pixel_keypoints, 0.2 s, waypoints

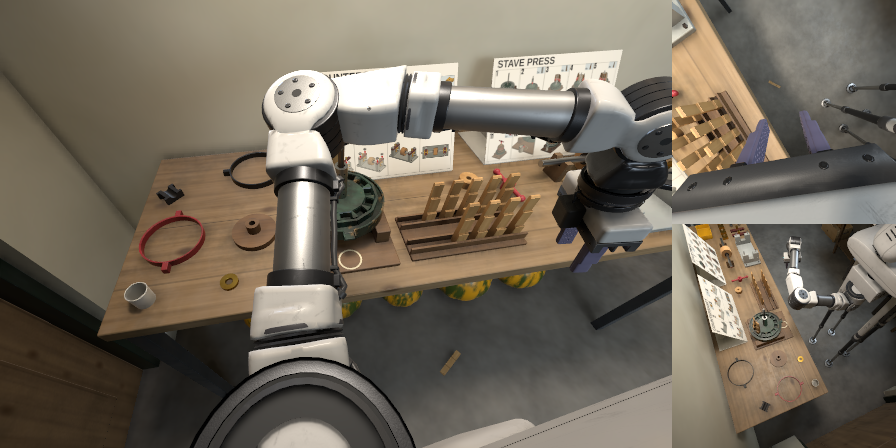R 371 42 447, 24 65 72, -11 75 -65, 44. Base. Camera 1417, 0 -65 -76

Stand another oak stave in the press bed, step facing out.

R799508512753550511779602511 B500500500
